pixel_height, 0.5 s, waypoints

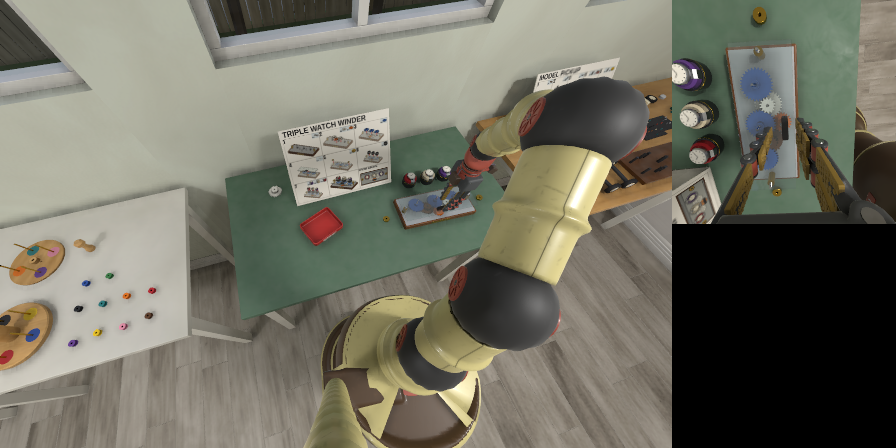R 411 781 512, -1 100 0, 23 0 -97, 37. Base. Camera 887, 0 88 47, 100 0 0

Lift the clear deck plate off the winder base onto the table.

R443204083500500499500
